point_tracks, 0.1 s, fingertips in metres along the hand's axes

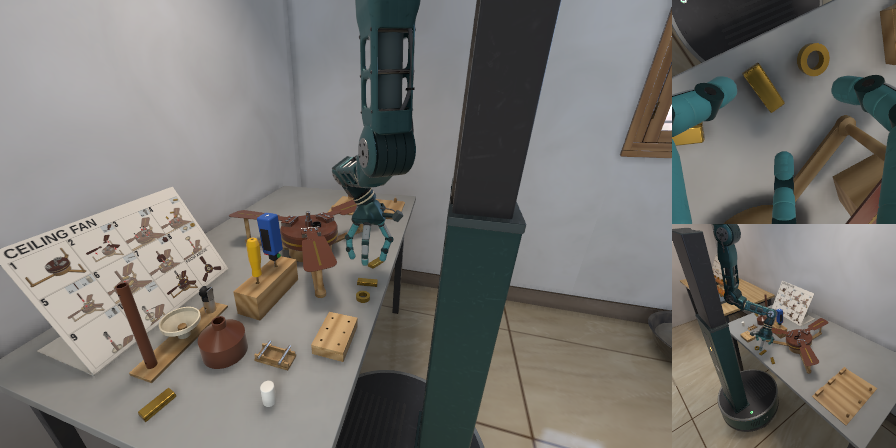R 87 92 861, -4 100 7, -94 -1 -33, 82, tips 0 -49 153, 43 25 153, -43 25 153. Base. Camera 1249, -3 -91 -41
0: (367.9, 212.9, 0.852)
1: (382.1, 255.3, 0.877)
2: (349.0, 256.1, 0.844)
3 thumb: (0.000, -0.049, 0.153)
4 index: (0.043, 0.025, 0.153)
5 middle: (-0.043, 0.025, 0.153)
base: (0.000, 0.000, 0.000)

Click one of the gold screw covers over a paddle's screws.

0: (367.8, 218.3, 0.855)
1: (382.2, 260.3, 0.880)
2: (349.1, 261.4, 0.847)
4 index: (0.043, 0.024, 0.153)
